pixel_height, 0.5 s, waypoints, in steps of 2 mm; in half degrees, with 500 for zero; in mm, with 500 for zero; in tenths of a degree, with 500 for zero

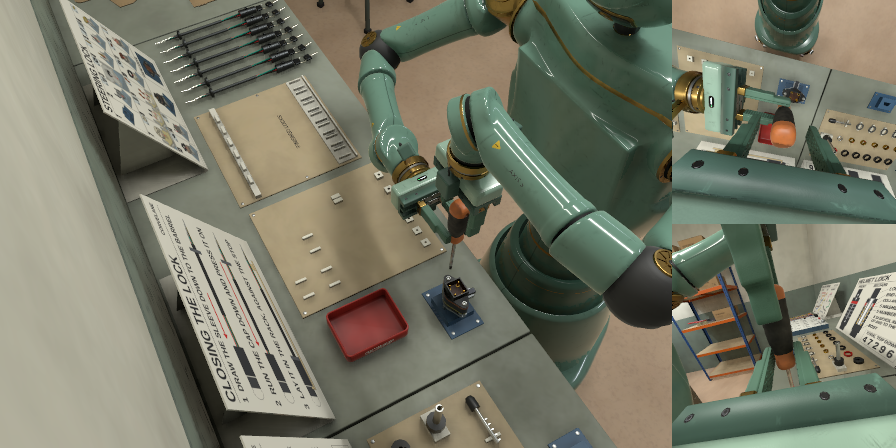R 156 895 596, 45 -1 -89, -89 1 -45, 27. L 157 832 590, 0 100 1, 44 1 -90, 64. Base. Camera 1919, -4 82 57, 100 5 0

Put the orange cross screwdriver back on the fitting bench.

R446221511509500505490 L488221572499500499500 B500500500
